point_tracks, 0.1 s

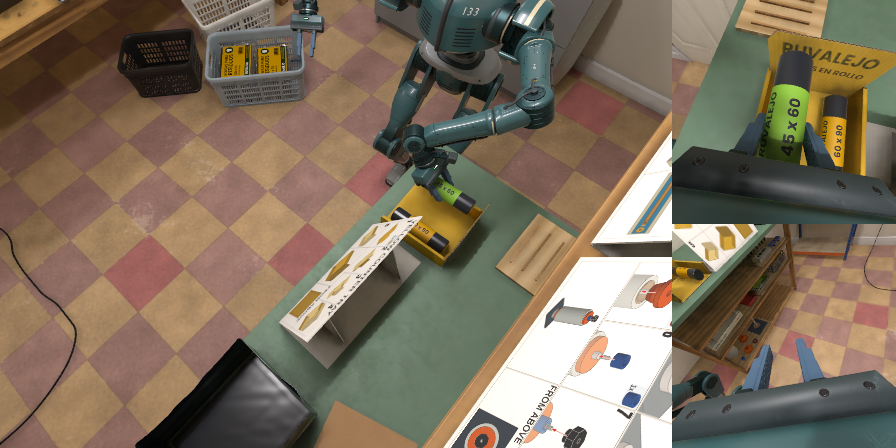R -107 -602 1500, -9 97 22, -99 -11 11, 33. L 320 -98 1266, 52 62 58, -63 74 -22, 49. Base. Camera 2038, -4 -43 -90
0: (307.1, 15.3, 1.474)
1: (312.0, 52.6, 1.497)
2: (297.1, 51.5, 1.503)
10: (426.6, 161.3, 1.196)
11: (436.0, 198.4, 1.259)
12: (449.5, 181.5, 1.274)
base: (0.000, 0.000, 0.000)

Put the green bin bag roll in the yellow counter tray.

0: (307.1, 15.2, 1.474)
1: (312.1, 52.5, 1.497)
2: (297.2, 51.5, 1.503)
10: (425.1, 165.7, 1.216)
11: (435.6, 200.5, 1.280)
12: (447.0, 186.1, 1.293)
